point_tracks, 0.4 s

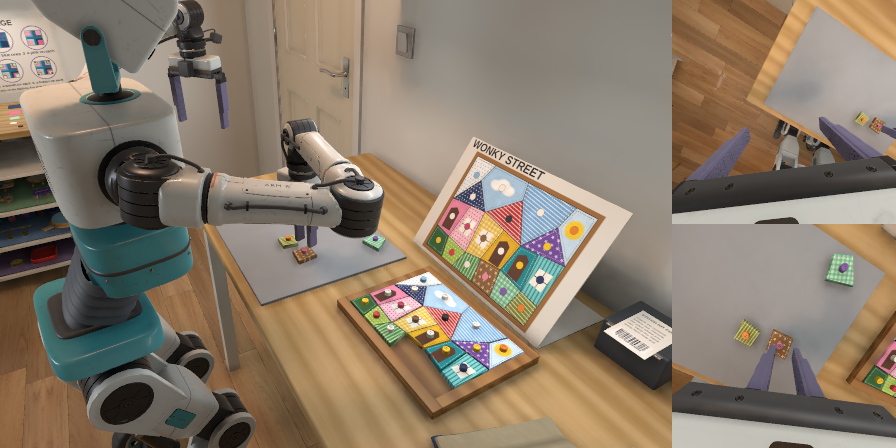R -72 34 1113, 1 86 51, 74 34 -59, 30. L -355 -279 1247, 0 85 52, 91 21 -34, 128. Base. Camera 1451, 0 -86 -52
0: (302.8, 192.2, 1.052)
1: (297.6, 233.5, 1.128)
2: (312.4, 241.0, 1.098)
10: (195.2, 73.0, 1.184)
11: (225.3, 122.6, 1.221)
12: (180.1, 115.2, 1.272)
base: (0.000, 0.000, 0.000)

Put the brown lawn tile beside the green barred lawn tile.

0: (302.0, 200.2, 1.069)
1: (296.5, 239.9, 1.145)
2: (311.0, 247.8, 1.116)
10: (195.2, 72.9, 1.184)
11: (225.3, 122.5, 1.221)
12: (180.1, 115.1, 1.272)
